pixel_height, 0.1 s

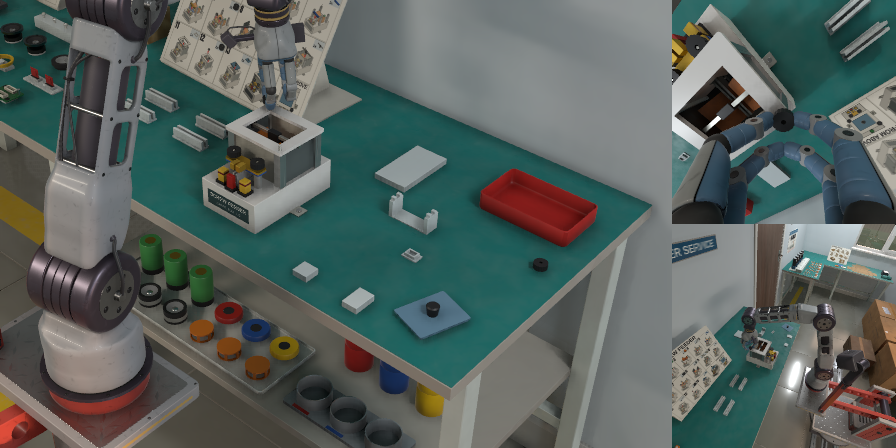R -81 946 1660, 6 100 2, -20 0 98, 18, tips 19 -17 146, 18 17 146, -18 5 141, -18 -5 141. Base. Camera 1100, 1 59 80, 100 -2 0

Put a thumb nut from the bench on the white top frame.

R279097152500521499485t500521490i501468484m500482490r500518490 B500500500
